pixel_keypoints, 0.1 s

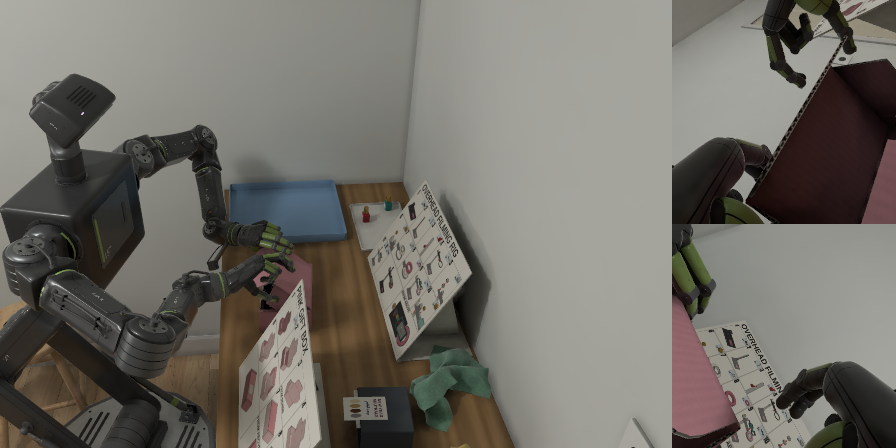R -129 141 1523, 82 42 39, 43 -90 7, 64, tips 15 8 124, 24 86 125, 6 86 125, -10 40 66, -21 39 59. L -134 76 1714, 92 37 11, -23 28 93, 62, tips 15 -8 124, 24 -86 125, 6 -85 125, -10 -41 66, -21 -39 60. Base. Camera 1142, 3 -83 -56

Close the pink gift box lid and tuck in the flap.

R407534495431601499457556500t500495500i500504500m500504500r500500500l500500500 L408516500447546498452536502t501500500i500500500m500500500r500501500l500500500 B500500500
